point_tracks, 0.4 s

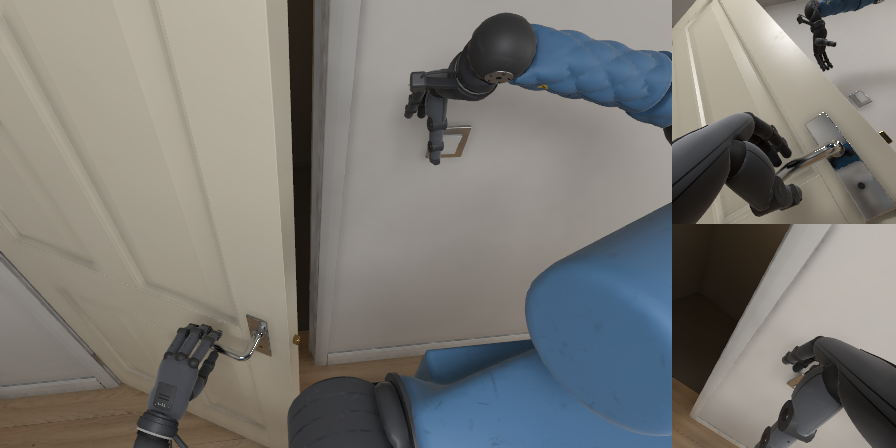R 145 -149 682, -5 65 76, -13 -76 64, 96, tips 17 -13 122, 29 106 124, 6 107 125, -18 107 121. L -230 227 779, 28 -37 89, -11 91 41, 35, tips 17 -20 124, 26 -73 125, 6 -71 125, -15 -73 121. Camera 1777, 5 -65 -76
0: (442.6, 61.8, 0.591)
1: (434.2, 154.6, 0.645)
2: (415.4, 110.3, 0.719)
3: (0.017, -0.013, 0.122)
4: (0.029, 0.106, 0.124)
5: (0.006, 0.107, 0.125)
6: (-0.018, 0.107, 0.121)
10: (170.4, 392.4, 0.672)
11: (211.2, 356.9, 0.790)
12: (210.8, 333.5, 0.767)
13: (0.017, -0.020, 0.124)
14: (0.026, -0.073, 0.125)
15: (0.006, -0.071, 0.125)
16: (-0.015, -0.073, 0.121)

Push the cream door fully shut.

0: (442.8, 61.8, 0.591)
1: (434.3, 154.5, 0.646)
2: (415.5, 110.2, 0.720)
10: (168.3, 395.5, 0.665)
11: (208.7, 362.6, 0.786)
12: (209.0, 331.8, 0.756)
13: (0.017, -0.012, 0.124)
14: (0.027, -0.080, 0.124)
15: (0.006, -0.081, 0.124)
16: (-0.016, -0.081, 0.121)
